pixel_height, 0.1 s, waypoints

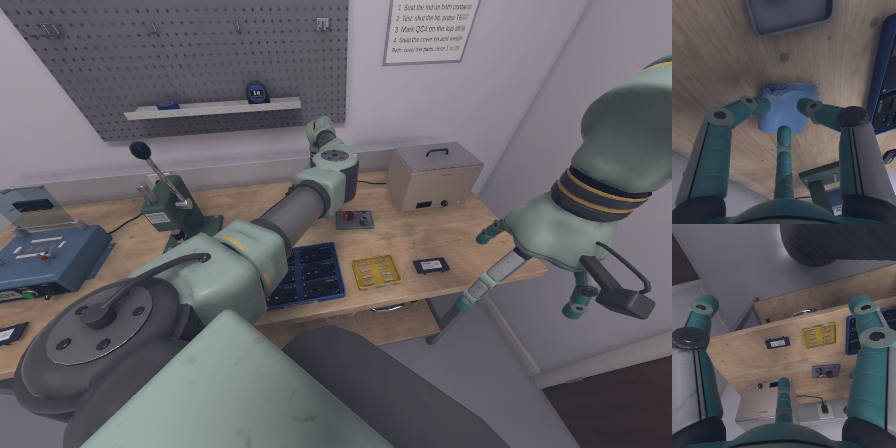R 250 298 173, 0 100 0, -83 0 56, 142, tips 0 -82 147, 71 41 147, -71 41 147. L -75 521 623, -13 98 -14, 37 -8 -93, 34, tips 0 25 147, 22 -13 147, -22 -12 147. Camera 595, 0 72 70, 100 0 0

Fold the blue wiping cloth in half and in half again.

R503278297500500500500 L309209079512506488501t500501500i500500500m500500500
